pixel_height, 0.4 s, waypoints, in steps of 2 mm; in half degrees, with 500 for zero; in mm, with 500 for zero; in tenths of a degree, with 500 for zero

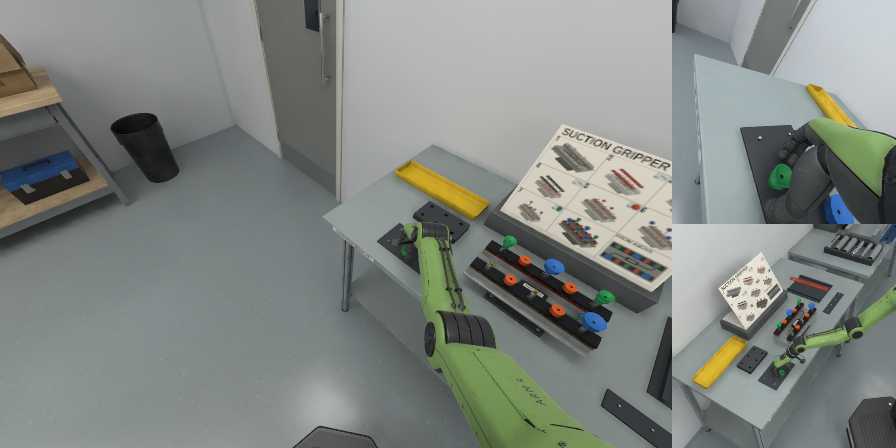R 227 715 532, 1 100 0, 8 0 100, 54, tips 15 12 124, 24 81 126, 7 81 125, -10 40 65. Base. Camera 1597, 0 74 67, 100 0 0

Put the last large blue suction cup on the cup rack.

R418242463500508500499t500500500i500500500m500500500r500500500 B500500500
